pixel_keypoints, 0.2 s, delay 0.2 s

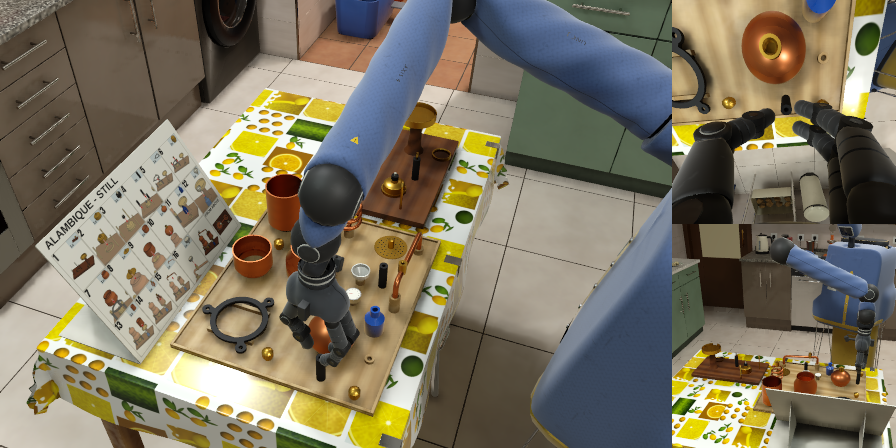R -31 216 1165, 0 74 67, 87 34 -37, 24, tips 0 -23 176, 15 23 178, -15 23 178. Base. Camera 1046, 0 -74 -67

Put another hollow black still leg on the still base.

R481625512t500500500i500500500m500500500
